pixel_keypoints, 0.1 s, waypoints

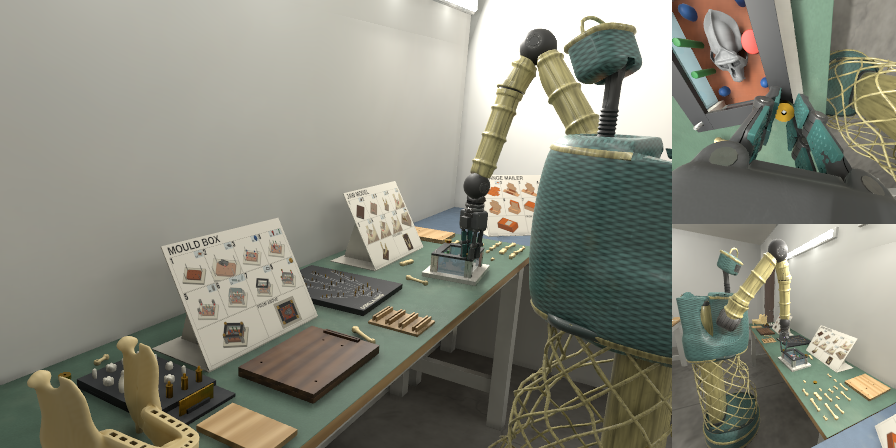R 459 98 1990, -4 97 23, 57 21 -79, 20. Base. Camera 1487, 4 -97 -22

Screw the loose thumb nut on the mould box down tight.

R636490499630540495635542503 B500500500
